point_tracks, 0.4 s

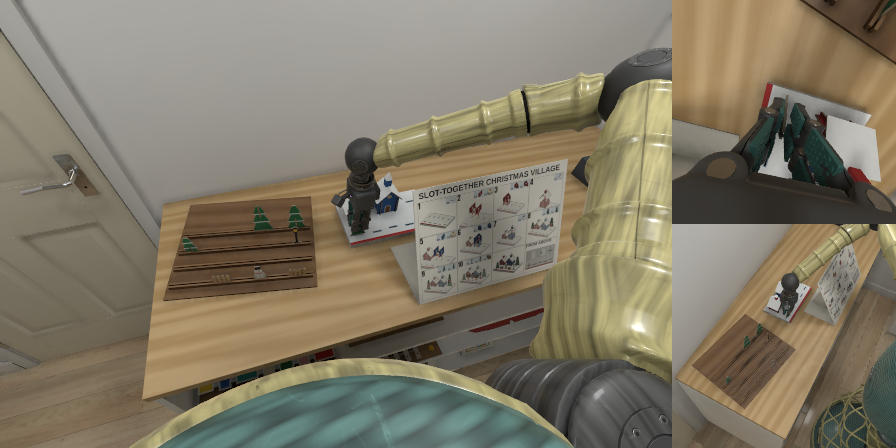R 65 -3 899, 1 67 74, -27 -72 64, 12. Base. Head -24 49. Camera 740, 0 -66 -75
0: (359.8, 191.0, 0.810)
1: (359.3, 226.0, 0.889)
2: (355.8, 218.1, 0.909)
base: (0.000, 0.000, 0.000)
head: (-0.411, 0.847)

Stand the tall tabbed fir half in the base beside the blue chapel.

0: (360.0, 189.2, 0.805)
1: (359.5, 224.5, 0.884)
2: (356.0, 216.6, 0.905)
